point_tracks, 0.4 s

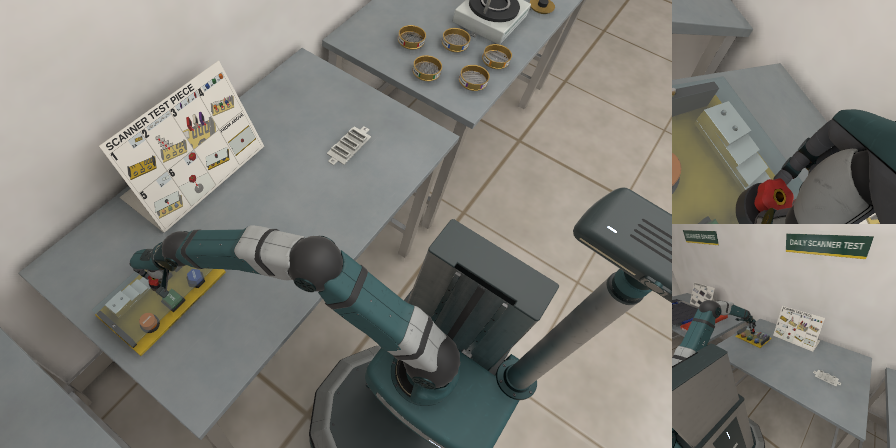R -456 136 1315, -5 53 85, -93 -34 16, 13, tips 13 27 125, 16 66 125, 6 43 70. Base. Camera 1301, 5 -53 -85
0: (140.3, 254.4, 1.213)
1: (158.7, 279.8, 1.312)
2: (147.4, 275.1, 1.317)
3: (0.013, 0.027, 0.125)
4: (0.016, 0.066, 0.125)
5: (0.006, 0.043, 0.070)
base: (0.000, 0.000, 0.000)

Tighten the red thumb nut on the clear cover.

0: (140.5, 254.0, 1.213)
1: (160.0, 280.0, 1.311)
2: (146.3, 274.3, 1.317)
3: (0.010, 0.023, 0.125)
4: (0.020, 0.071, 0.126)
5: (0.006, 0.043, 0.071)
